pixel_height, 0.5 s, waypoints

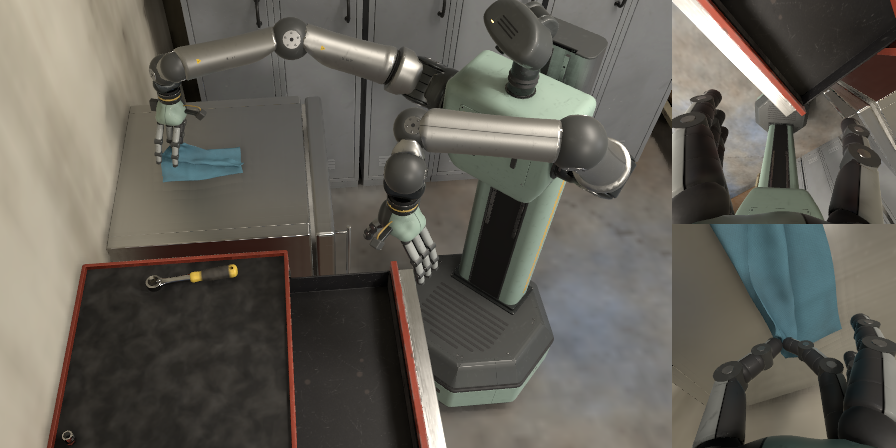R -445 1276 1349, -5 100 -6, -21 -7 -97, 0, tips 0 -11 145, 23 78 145, 0 6 147, -23 78 145. L 115 1095 830, 0 100 0, -76 0 65, 126, tips 0 76 145, 23 -74 147, 0 -74 147, -23 -74 147. Camera 1339, -1 77 64, 100 1 0

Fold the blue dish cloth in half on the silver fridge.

R171159044497535504500t500517492i500500500m500476486r500500500 L397251244500500500500
